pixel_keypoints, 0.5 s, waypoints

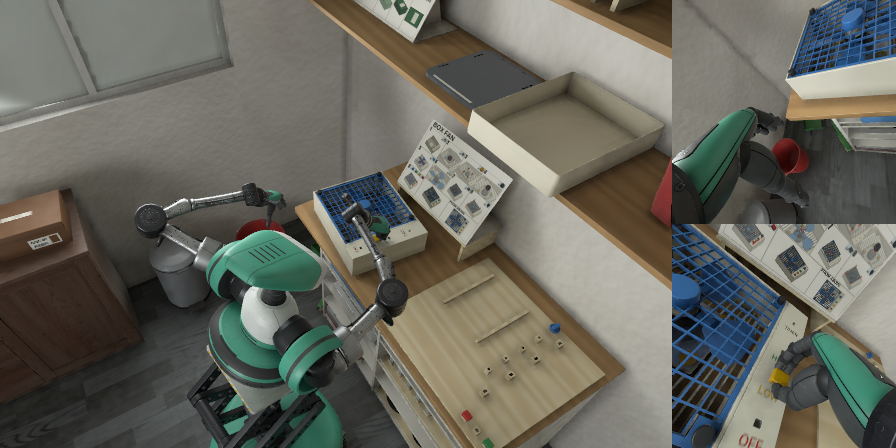R 148 51 1769, 0 67 75, 92 -29 26, 17, tips 15 31 124, 24 63 125, 7 63 125, -10 43 56, -22 42 51. L -231 -37 1817, 1 66 75, -43 68 -60, 96, tips 15 12 123, 21 -106 124, 4 -106 125, -13 -107 122, -28 -104 102. Base. Camera 2271, -1 -67 -74

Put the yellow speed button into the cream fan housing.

R541488503536522504541520502t502516495i499491497m499492497r500500500l501499501 L436451500432499500447469500 B500500500
